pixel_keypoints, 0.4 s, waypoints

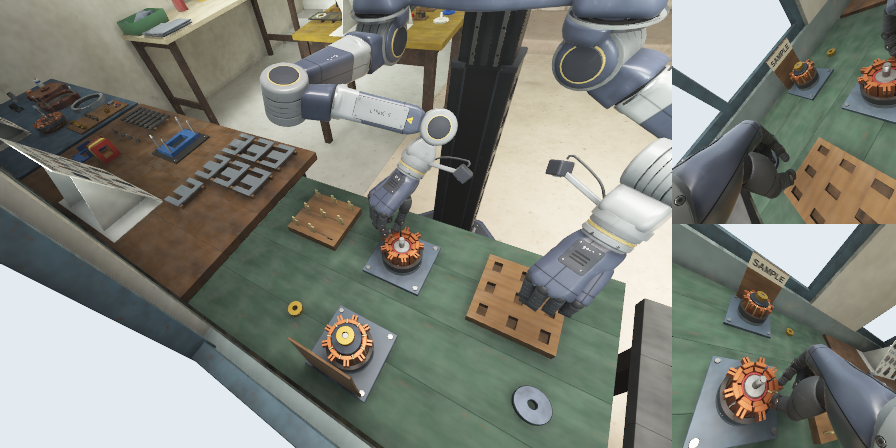R 124 14 680, 10 68 72, -85 43 -30, 5, tips 16 32 125, 16 62 126, 7 42 72, -10 40 66, -21 38 58. L 329 117 499, 17 61 77, 83 -51 22, 5, tips 15 -33 124, 16 -61 125, 7 -44 74, -10 -40 66, -22 -39 60. Base. Camera 1441, -17 -62 -77

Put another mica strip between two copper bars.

R553444494558501496546510493t500500500i501500500m499502502r500500500l500501501 L726546498700598497692609499t500500500i500501500m500500500r500500500l500500500 B500500500
